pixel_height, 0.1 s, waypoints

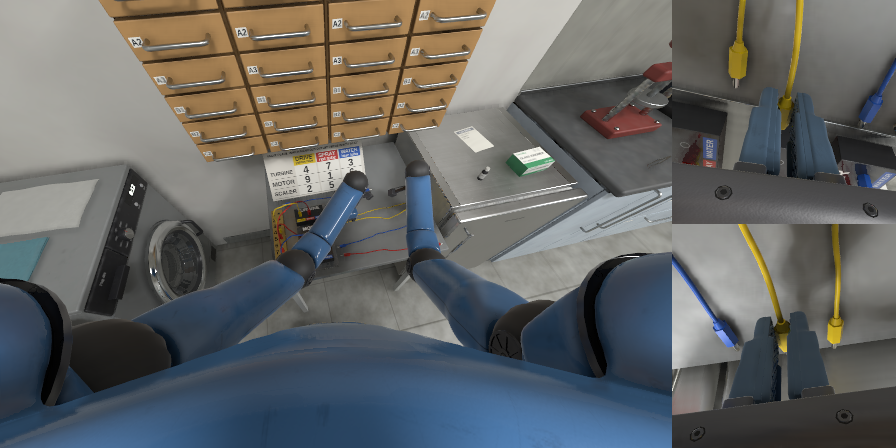R 326 754 526, 28 96 7, -23 0 97, 12. L 15 748 441, -20 98 -6, 29 0 -96, 12. Base. Camera 794, 0 86 50, 100 0 0

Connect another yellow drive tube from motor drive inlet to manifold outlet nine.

R404207050493503524488 L332222091510497472488 B500500500
